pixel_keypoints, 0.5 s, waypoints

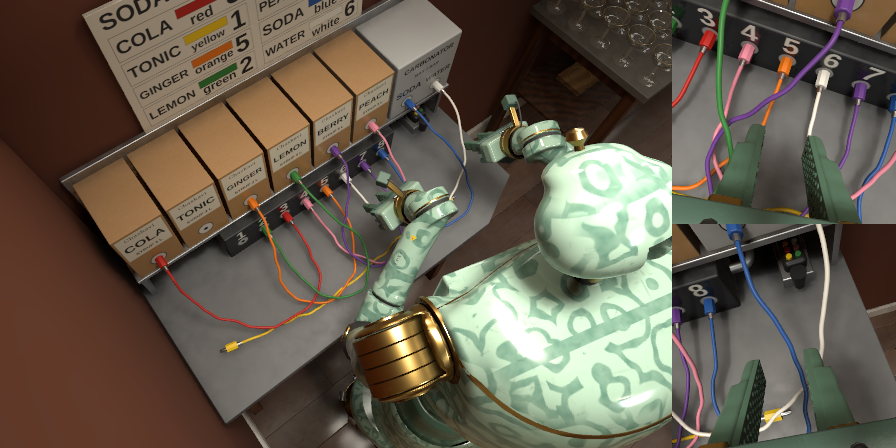R 326 -192 1203, -37 -16 91, 83 -50 25, 30. L 87 -48 1154, -46 -10 88, 72 -62 31, 30. Base. Camera 1212, 2 -43 -90

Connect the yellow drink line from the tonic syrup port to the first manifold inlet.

R673377500630384500646368500 L568473500545458500530478500 B498512632
